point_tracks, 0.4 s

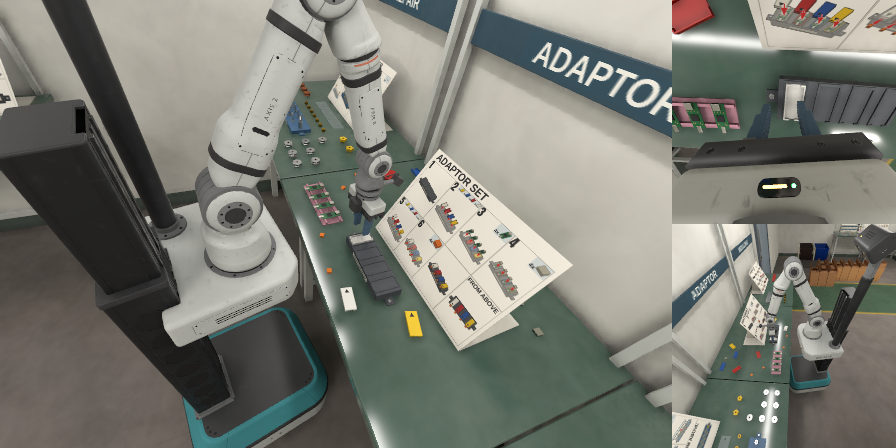R 74 6 876, -7 71 71, 48 64 -60, 37. Base. Camera 1480, 7 -71 -70
0: (366.6, 192.9, 0.791)
1: (355.6, 218.7, 0.893)
2: (366.0, 231.4, 0.859)
base: (0.000, 0.000, 0.000)

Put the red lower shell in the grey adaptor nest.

0: (367.0, 170.8, 0.840)
1: (350.9, 200.8, 0.929)
2: (371.7, 205.9, 0.919)
